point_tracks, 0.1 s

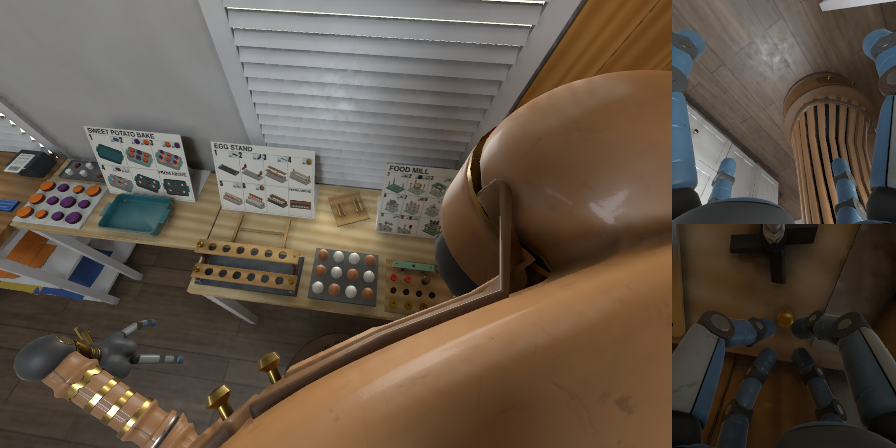R 661 -83 1125, -6 54 84, -79 -54 29, 32, tips 0 -26 179, 25 0 178, 0 26 179, -26 0 179. L -572 405 758, 0 50 86, -7 -86 50, 195, tips 0 110 179, 110 0 179, 0 -110 179, -110 0 179. Base. Camera 991, 0 -50 -86
0: (504.5, 185.5, 1.025)
1: (493.6, 207.0, 1.118)
2: (482.0, 200.7, 1.133)
3: (0.000, -0.026, 0.179)
4: (0.025, 0.000, 0.178)
5: (0.000, 0.026, 0.179)
6: (-0.026, 0.000, 0.179)
10: (107.8, 359.8, 0.655)
11: (149.7, 322.9, 0.813)
12: (126.6, 406.8, 0.704)
13: (0.000, 0.110, 0.179)
14: (0.110, 0.000, 0.179)
15: (0.000, -0.110, 0.179)
16: (-0.110, 0.000, 0.179)
base: (0.000, 0.000, 0.000)

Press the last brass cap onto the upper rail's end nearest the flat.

0: (506.9, 186.7, 1.017)
1: (495.6, 208.2, 1.110)
2: (484.0, 202.0, 1.125)
4: (0.025, 0.000, 0.179)
10: (107.7, 359.9, 0.655)
11: (149.7, 322.9, 0.812)
12: (126.6, 406.8, 0.705)
